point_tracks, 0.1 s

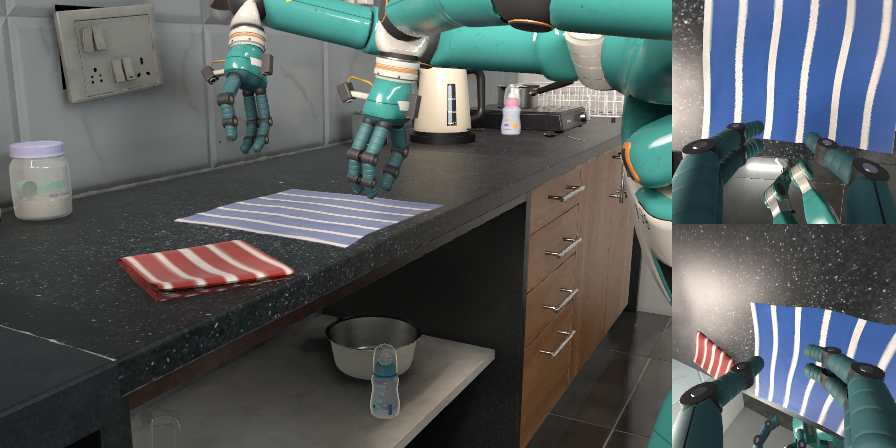R -148 -136 1149, -3 98 -20, 39 19 90, 43, tips 0 -31 145, 12 30 147, -12 30 147. L 58 -58 1037, -16 95 27, 54 -15 83, 44, tips 0 31 145, 12 -30 146, -12 -30 146. Camera 1078, -1 -97 -22
0: (245.2, 65.2, 1.172)
1: (230.7, 130.5, 1.120)
2: (251.0, 142.5, 1.177)
3: (0.000, -0.031, 0.145)
4: (0.012, 0.030, 0.147)
5: (-0.012, 0.030, 0.147)
10: (390.4, 97.9, 1.004)
11: (386.3, 179.7, 1.064)
12: (364.2, 184.4, 1.011)
13: (0.000, 0.031, 0.145)
14: (0.012, -0.030, 0.146)
15: (-0.012, -0.030, 0.146)

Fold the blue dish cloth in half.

0: (247.2, 61.5, 1.157)
1: (232.5, 133.4, 1.124)
2: (254.7, 139.8, 1.181)
10: (392.3, 97.7, 1.010)
11: (388.2, 179.0, 1.070)
12: (366.1, 183.7, 1.017)
13: (0.000, 0.032, 0.145)
